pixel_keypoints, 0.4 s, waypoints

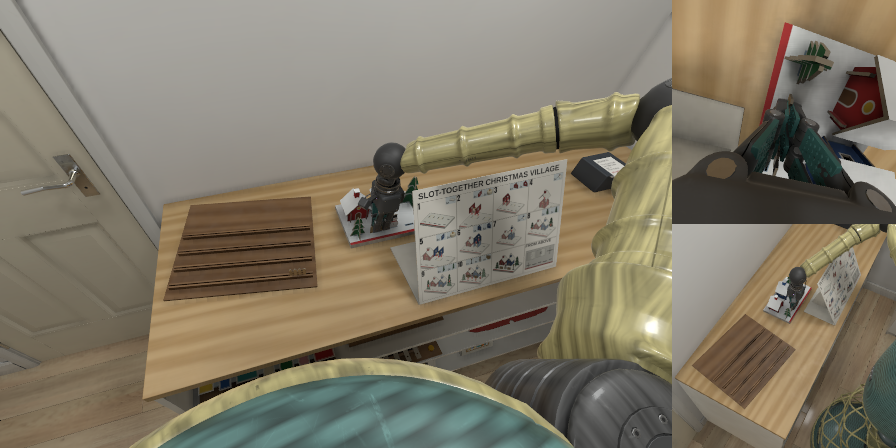R 132 2 926, 0 66 75, -27 -72 64, 3. Base. Head -24 49. Camera 741, 0 -66 -75

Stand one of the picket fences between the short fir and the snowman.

R548456502544502505542498499 B500500500
